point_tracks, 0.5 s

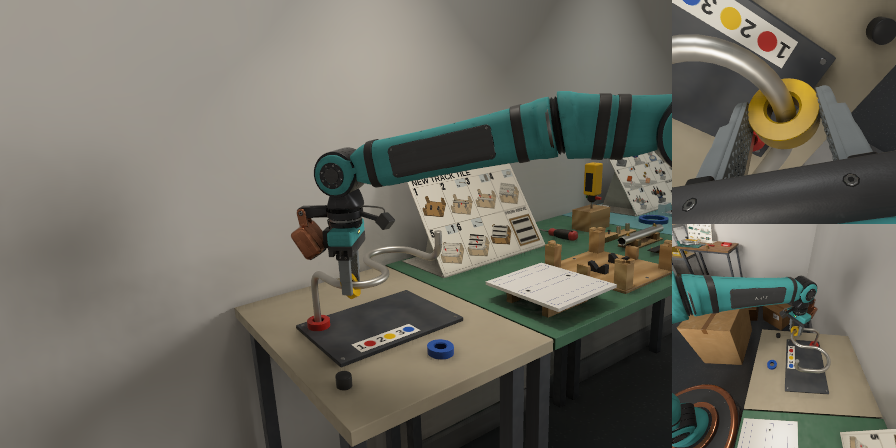R 30 118 949, 9 96 25, -27 26 -93, 50. Camera 501, -9 -97 -25
0: (345.1, 224.0, 0.919)
1: (354.1, 275.8, 0.981)
2: (345.6, 289.0, 0.916)

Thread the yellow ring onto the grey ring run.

0: (322.1, 220.5, 0.959)
1: (341.3, 272.4, 1.005)
2: (313.2, 280.4, 0.974)
